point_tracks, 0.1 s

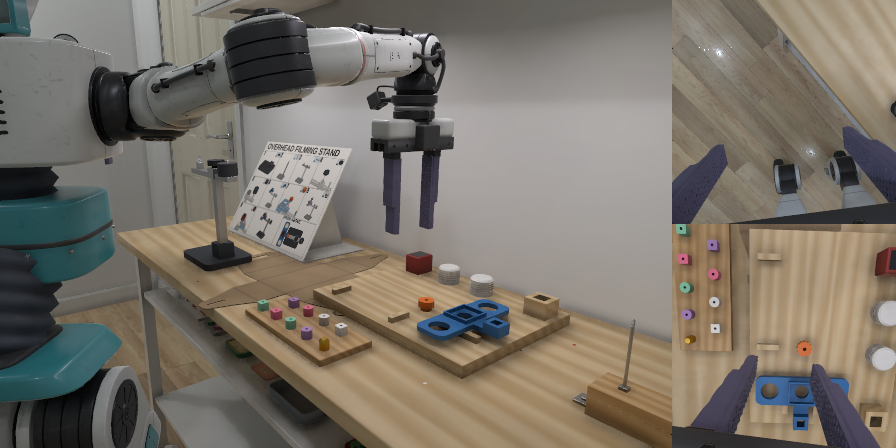R 120 -1 791, 0 97 24, 86 -12 49, 58. L -631 -158 1198, 1 97 23, 100 -2 5, 128. Base. Camera 359, -1 -97 -23
0: (411.6, 147.8, 0.762)
1: (389.2, 225.2, 0.772)
2: (427.4, 219.4, 0.810)
10: (71.8, 108.6, 1.170)
11: (109.2, 158.2, 1.202)
12: (47.4, 159.3, 1.194)
base: (0.000, 0.000, 0.000)

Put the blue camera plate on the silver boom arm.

0: (440.5, 164.1, 0.733)
1: (419.3, 245.0, 0.740)
2: (455.6, 237.0, 0.782)
10: (71.9, 108.6, 1.170)
11: (109.2, 158.2, 1.202)
12: (47.4, 159.2, 1.194)
